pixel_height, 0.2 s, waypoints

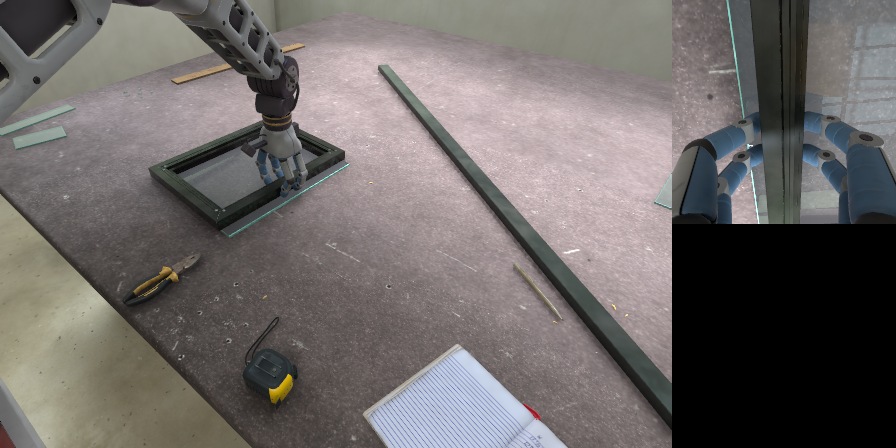R -116 529 733, -1 100 1, -74 -1 68, 32, tips 19 -24 146, 18 23 145, -18 23 145, -18 -25 146. Camera 549, 1 67 75, 100 -1 0

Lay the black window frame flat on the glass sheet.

R282184017499500499485t500523491i500468485m500469485r500530488
